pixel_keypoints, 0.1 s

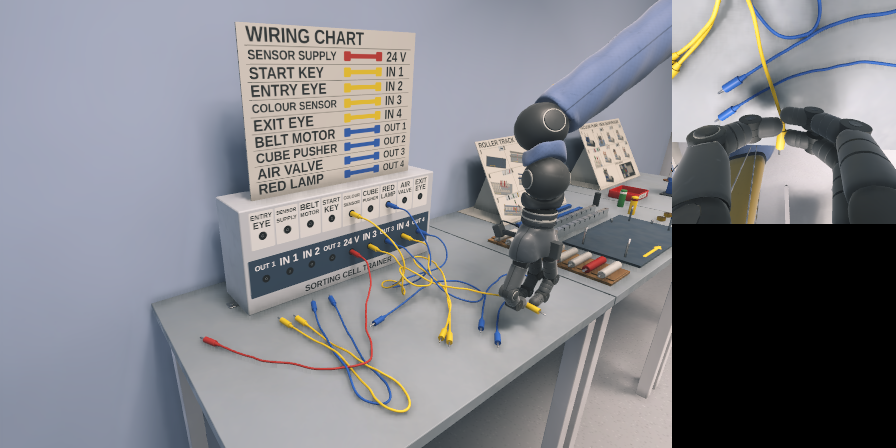R 383 164 813, 2 93 36, 82 -22 53, 0, tips 0 -13 158, 15 5 160, -15 11 160. Base. Camera 493, -1 -93 -36

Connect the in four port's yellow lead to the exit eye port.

R711536461697619466705617460t500502498i500498499m500497498 B500500500
